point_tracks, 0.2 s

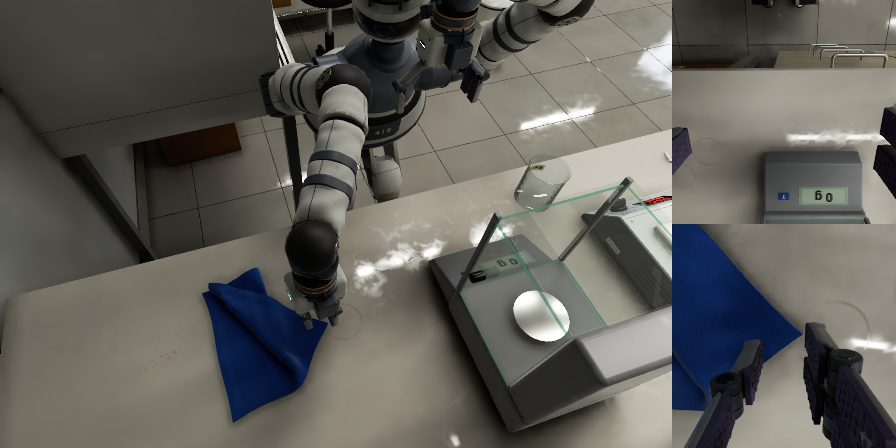R -29 159 749, 1 56 83, 91 -35 23, 29. L 171 -212 755, 1 56 83, 96 -25 16, 120. Camera 768, -1 -56 -83
0: (315.0, 284.0, 0.649)
1: (304.9, 320.4, 0.743)
2: (331.0, 309.2, 0.754)
10: (447.3, 38.7, 0.656)
11: (469.2, 93.6, 0.766)
12: (395.6, 109.8, 0.744)

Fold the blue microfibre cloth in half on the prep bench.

0: (312.5, 292.3, 0.671)
1: (302.9, 326.4, 0.765)
2: (328.6, 316.0, 0.776)
10: (447.2, 38.9, 0.655)
11: (469.2, 93.7, 0.766)
12: (395.6, 109.9, 0.743)
